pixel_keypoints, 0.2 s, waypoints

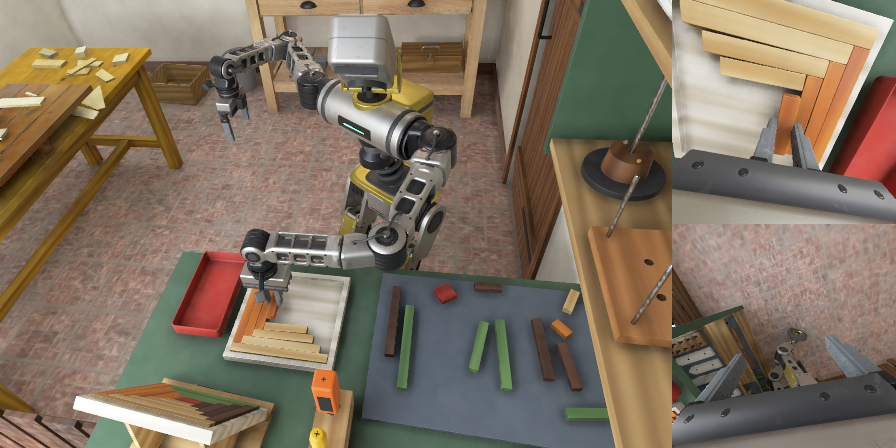R -318 -319 1550, 8 68 72, 27 -72 65, 110. L -158 192 1204, 9 69 72, -98 -7 19, 21. Base. Camera 1049, -8 -69 -72

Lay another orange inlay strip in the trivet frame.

R393305500394371500410337500 L428569503432612502444613503 B500500500
